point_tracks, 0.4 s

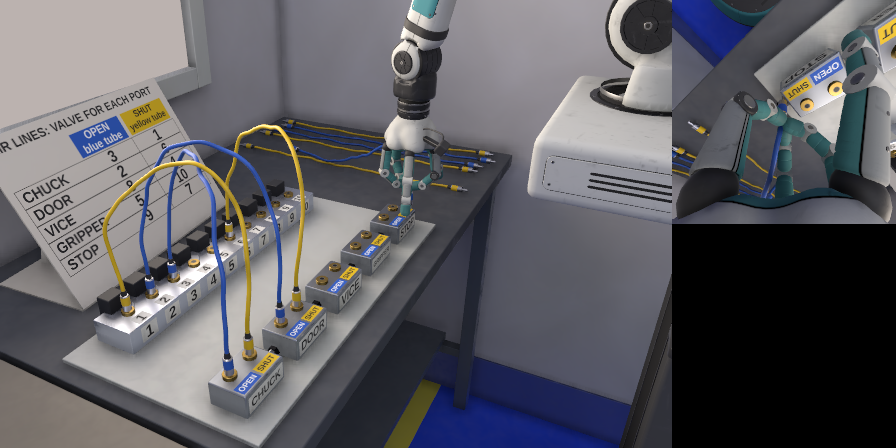R 143 -70 1176, 0 88 48, -89 -22 41, 0, tips 0 -9 133, 92 -30 144, 5 4 130, -5 8 132, -91 -30 144. Base. Camera 1442, -1 -88 -47
0: (411.2, 128.9, 1.119)
1: (412.6, 188.3, 1.172)
2: (402.9, 186.3, 1.180)
3: (0.000, -0.009, 0.133)
4: (0.092, -0.030, 0.144)
5: (0.005, 0.004, 0.130)
6: (-0.005, 0.008, 0.132)
7: (-0.091, -0.030, 0.144)
base: (0.000, 0.000, 0.000)

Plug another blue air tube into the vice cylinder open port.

0: (414.8, 92.3, 1.090)
1: (416.1, 154.7, 1.143)
2: (406.0, 153.2, 1.150)
3: (0.000, 0.008, 0.118)
4: (0.090, -0.030, 0.145)
5: (-0.003, -0.004, 0.121)
6: (0.004, -0.006, 0.120)
7: (-0.089, -0.029, 0.145)
